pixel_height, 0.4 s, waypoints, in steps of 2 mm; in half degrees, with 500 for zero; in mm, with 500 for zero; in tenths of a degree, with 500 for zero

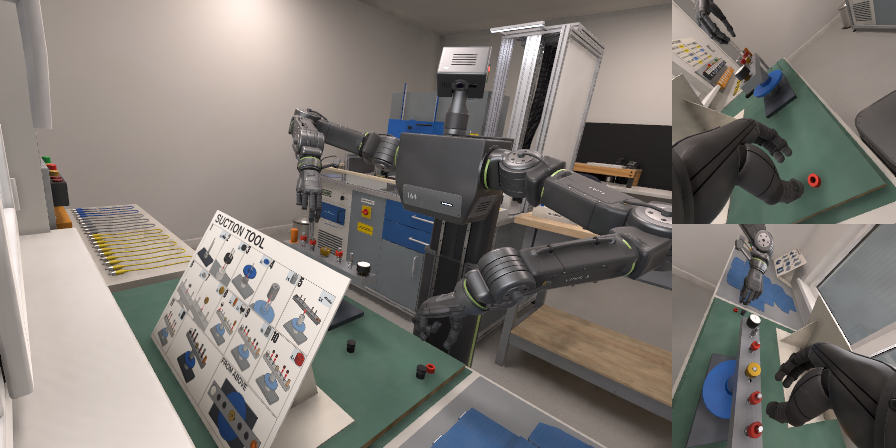R -41 226 872, 0 100 1, 14 1 -99, 26, tips 12 20 105, 20 58 105, 5 59 106, -8 34 55, -18 33 49. L 227 384 599, 1 100 3, 79 1 -62, 31, tips 13 -16 105, 19 -60 105, 5 -60 105, -8 -34 55, -18 -33 50. Base. Camera 1273, 2 27 96, 100 -8 0

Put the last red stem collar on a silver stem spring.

R297204531499501500499t500500500i500499500r500500500l500500500 L434347434497505501494t500498500i500501500m500502500l500500500 B500500500
